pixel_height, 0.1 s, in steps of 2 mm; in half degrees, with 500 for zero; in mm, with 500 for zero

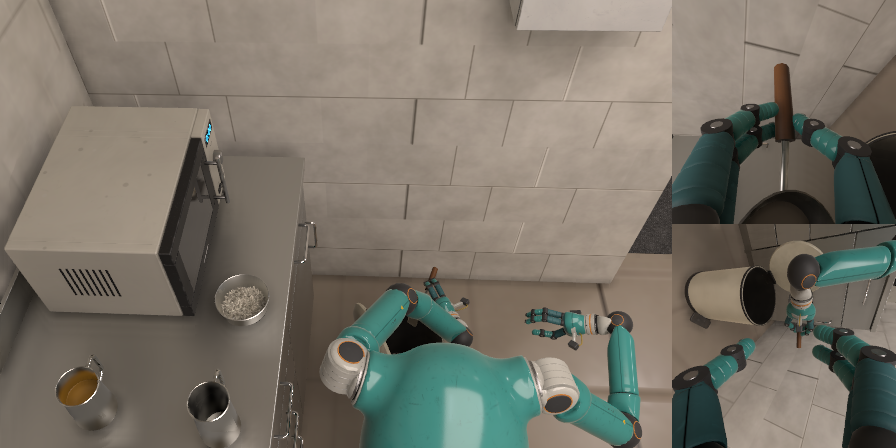R 550 1684 943, -87 43 24, -41 -90 11, 59, tips 0 -39 146, 12 38 147, -12 38 147. L 267 1778 1146, -29 21 93, 21 97 -15, 11, tips 0 16 145, 12 -13 147, -12 -11 146. Camera 2309, -2 78 62, 100 3 0

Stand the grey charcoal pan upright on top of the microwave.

R533324312500500500501t500500500i500500500m500500500 L430283268491500484489t500473484i500519493m500516493
